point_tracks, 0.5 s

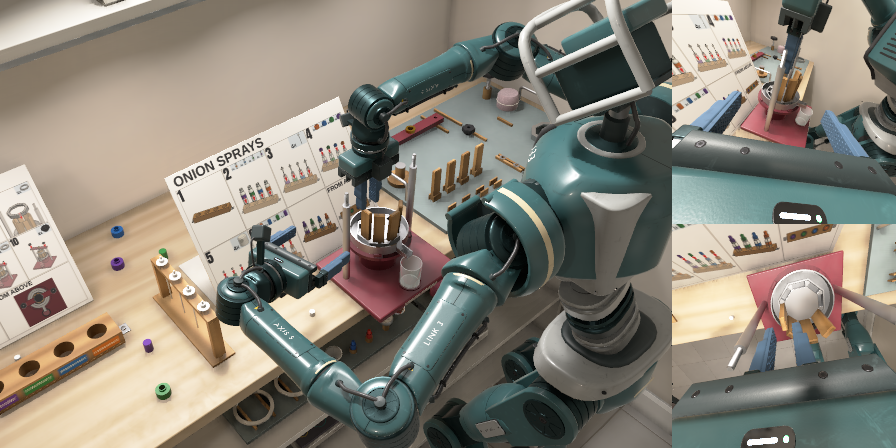R 61 -48 1333, 1 73 68, 75 -45 48, 23. L -35 39 1236, 58 -39 72, 81 37 -45, 109. Base. Camera 1057, -3 -74 -67
0: (368.4, 147.3, 1.251)
1: (358.4, 202.7, 1.323)
2: (374.9, 192.9, 1.343)
10: (271.7, 274.9, 1.150)
11: (345.0, 259.2, 1.207)
12: (287.0, 231.0, 1.265)
base: (0.000, 0.000, 0.000)

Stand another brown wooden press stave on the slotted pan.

0: (368.1, 146.2, 1.249)
1: (358.9, 201.4, 1.322)
2: (374.2, 192.2, 1.341)
10: (271.6, 275.0, 1.150)
11: (344.9, 259.3, 1.207)
12: (286.9, 231.2, 1.265)
